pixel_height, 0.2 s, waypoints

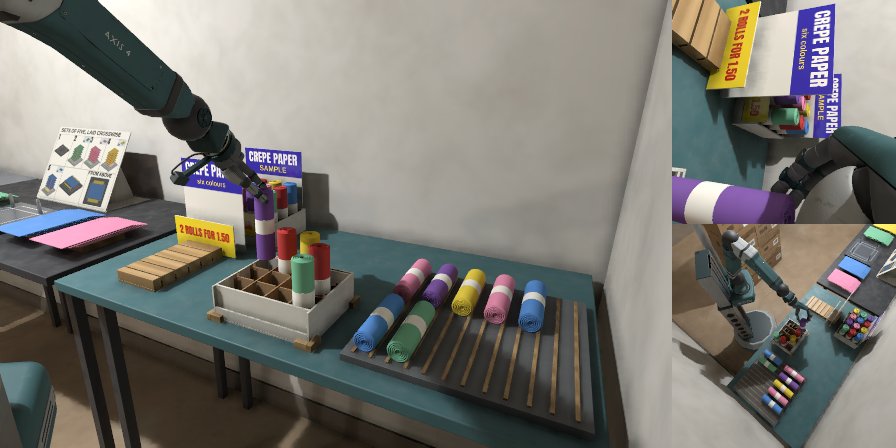R -154 224 847, 62 76 18, -28 -1 96, 33, tips 16 22 124, 21 70 125, 4 71 125. Base. Camera 432, 0 32 95, 100 0 0

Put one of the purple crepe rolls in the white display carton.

R260196202500501500485t501517496i500490498m501493498 B500500500
